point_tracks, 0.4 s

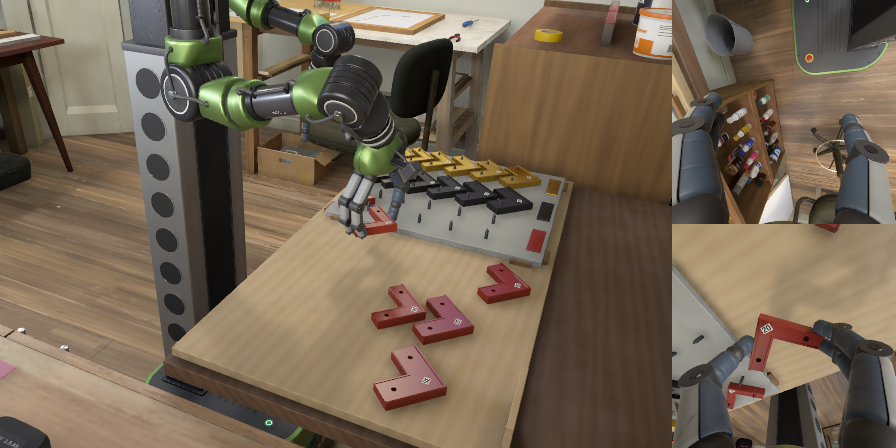R 64 -7 961, -4 88 47, -74 29 -60, 67, tips 0 -42 145, 12 40 147, -12 45 147. L -22 -219 1453, 16 94 29, -77 -7 63, 126, tips 0 75 145, 12 -74 147, -12 -74 147. Base. Camera 1420, 3 -88 -48
0: (379.5, 149.5, 0.905)
1: (392.4, 211.2, 0.987)
2: (355.0, 226.3, 0.935)
3: (0.000, -0.042, 0.145)
4: (0.012, 0.040, 0.147)
5: (-0.012, 0.045, 0.147)
10: (317.8, 85.8, 1.418)
11: (304.2, 135.6, 1.499)
12: (349.1, 133.9, 1.407)
13: (0.000, 0.075, 0.145)
14: (0.012, -0.074, 0.147)
15: (-0.012, -0.074, 0.147)
base: (0.000, 0.000, 0.000)

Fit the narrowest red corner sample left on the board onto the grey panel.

0: (380.5, 126.6, 1.000)
1: (389.7, 185.3, 1.079)
2: (361.3, 195.7, 1.036)
3: (0.000, -0.035, 0.145)
4: (0.012, 0.038, 0.146)
5: (-0.012, 0.036, 0.147)
10: (317.8, 85.8, 1.418)
11: (304.2, 135.6, 1.499)
12: (349.2, 133.9, 1.406)
